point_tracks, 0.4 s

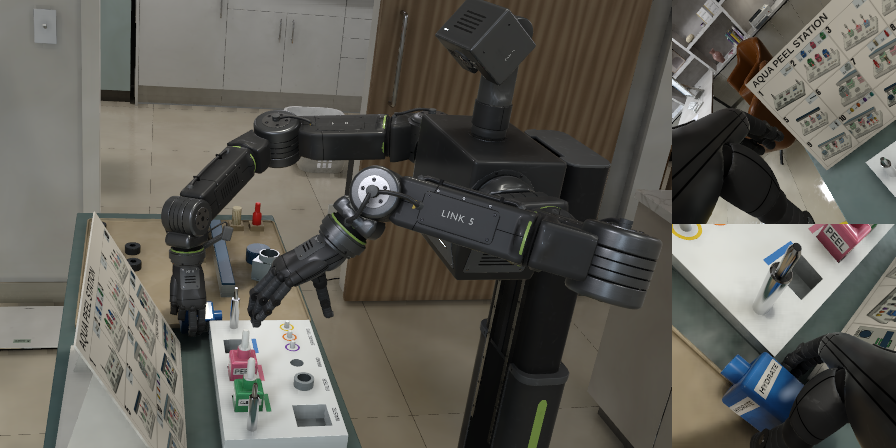R -269 170 1563, -20 62 76, 21 78 -59, 59, tips 12 3 105, 20 75 106, 5 75 106, -8 34 56, -18 33 50. L -59 117 1106, -11 91 39, 97 0 25, 81, tips 13 10 103, 18 -89 104, 3 -90 105, -11 -90 102, -24 -88 86. Base. Camera 836, 11 -91 -39
0: (196.7, 276.9, 1.472)
1: (189.9, 295.6, 1.586)
2: (194.6, 331.4, 1.540)
3: (0.012, 0.003, 0.105)
4: (0.020, 0.075, 0.106)
5: (0.005, 0.075, 0.106)
6: (-0.008, 0.034, 0.056)
7: (-0.018, 0.033, 0.050)
10: (299.1, 229.1, 1.058)
11: (327.6, 310.2, 1.118)
12: (253.6, 311.9, 1.093)
13: (0.013, 0.010, 0.103)
14: (0.018, -0.089, 0.104)
15: (0.003, -0.090, 0.105)
16: (-0.011, -0.090, 0.102)
17: (-0.024, -0.088, 0.086)
base: (0.000, 0.000, 0.000)

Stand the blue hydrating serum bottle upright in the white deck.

0: (196.4, 278.1, 1.474)
1: (189.7, 297.7, 1.587)
2: (194.1, 331.5, 1.543)
3: (0.012, 0.006, 0.105)
4: (0.020, 0.073, 0.106)
5: (0.005, 0.071, 0.106)
7: (-0.018, 0.033, 0.051)
10: (299.3, 229.3, 1.058)
11: (327.7, 310.4, 1.118)
12: (253.7, 312.1, 1.093)
